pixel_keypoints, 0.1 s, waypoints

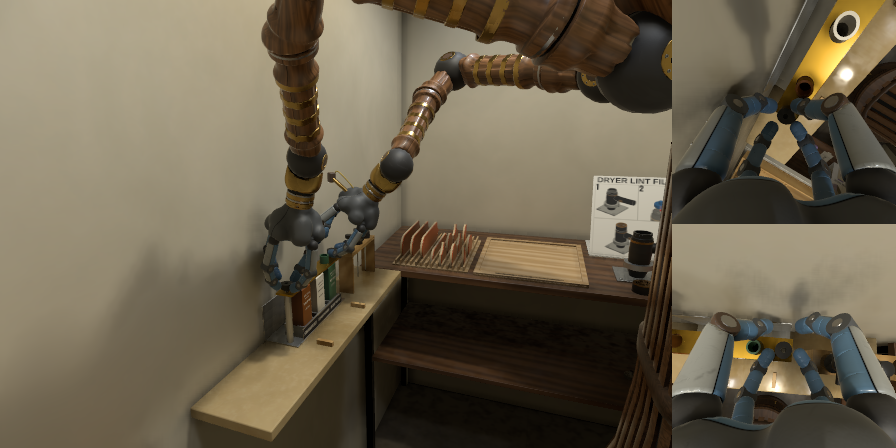R -18 49 1259, -60 69 41, 75 29 59, 51, tips 0 -35 179, 35 0 179, 0 35 179, -35 0 179. L -112 124 1038, -19 92 35, 64 -16 75, 34, tips 0 27 179, 27 0 179, 0 -26 179, -27 0 179. Base. Camera 552, -4 -96 -27

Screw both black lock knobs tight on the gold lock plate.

R524471492489516493505522492t500505500i495500500m500494500r505500500 L458508500457576497442584502t500500500i499500498m500501500r500500499 B499501500
